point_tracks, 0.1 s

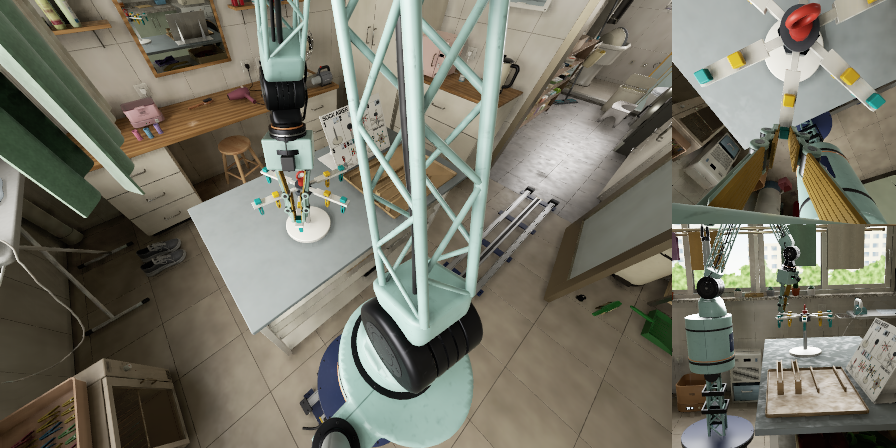R -118 -33 701, 0 79 62, 100 -2 2, 19. Base. Camera 1643, 0 -61 -79
0: (293.0, 177.6, 0.627)
1: (291.2, 212.7, 0.700)
2: (303.6, 212.5, 0.701)
base: (0.000, 0.000, 0.000)

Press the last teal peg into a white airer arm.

0: (293.5, 180.1, 0.633)
1: (294.6, 214.4, 0.707)
2: (300.9, 214.3, 0.708)
